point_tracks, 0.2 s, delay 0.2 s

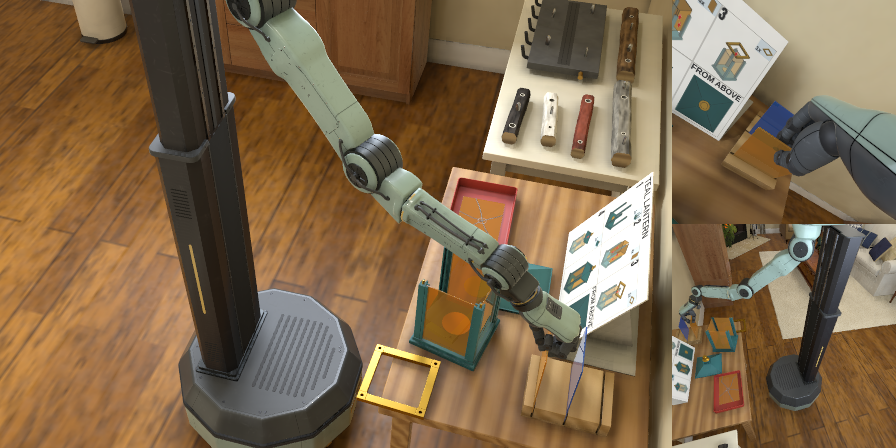R 450 257 1627, 1 71 71, 95 21 -22, 0, tips 19 45 148, 30 62 150, 8 62 149, -13 49 75. Base. Camera 1517, -1 -71 -71
0: (559.1, 309.3, 1.542)
1: (543.3, 343.9, 1.629)
2: (552.9, 346.1, 1.624)
3: (0.019, 0.045, 0.148)
4: (0.030, 0.062, 0.150)
5: (0.008, 0.062, 0.149)
6: (-0.013, 0.049, 0.075)
base: (0.000, 0.000, 0.000)

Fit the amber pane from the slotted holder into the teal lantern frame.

0: (563.3, 296.1, 1.513)
1: (546.9, 332.0, 1.600)
2: (556.9, 334.3, 1.596)
3: (0.022, 0.065, 0.140)
4: (0.028, 0.051, 0.146)
5: (0.007, 0.051, 0.145)
6: (-0.013, 0.050, 0.070)
